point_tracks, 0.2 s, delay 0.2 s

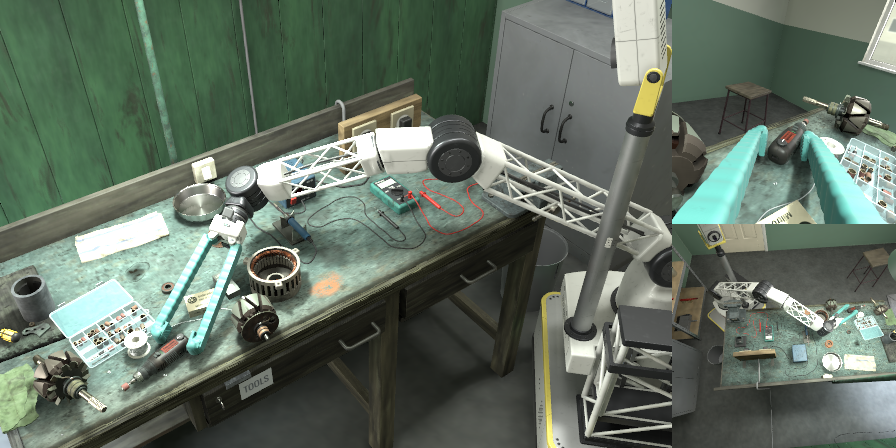R -355 256 1527, -32 84 -44, -95 -27 18, 59. Camera 1199, -3 -77 -64
0: (199.5, 289.6, 1.580)
1: (193.3, 341.8, 1.520)
2: (161.8, 331.2, 1.534)

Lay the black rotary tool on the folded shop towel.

0: (198.0, 294.6, 1.582)
1: (191.4, 346.1, 1.518)
2: (160.2, 336.2, 1.535)
